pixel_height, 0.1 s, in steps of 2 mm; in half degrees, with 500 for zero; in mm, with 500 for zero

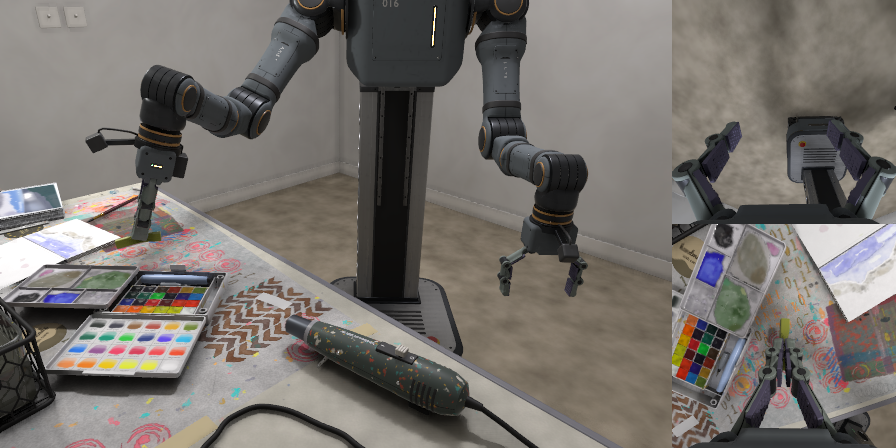R -323 333 722, -30 95 -12, -38 0 93, 1. L 366 479 751, 0 100 0, -100 0 3, 106. Camera 1140, 0 41 91, 100 0 0

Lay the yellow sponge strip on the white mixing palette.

R123228412499489500499 L536293330
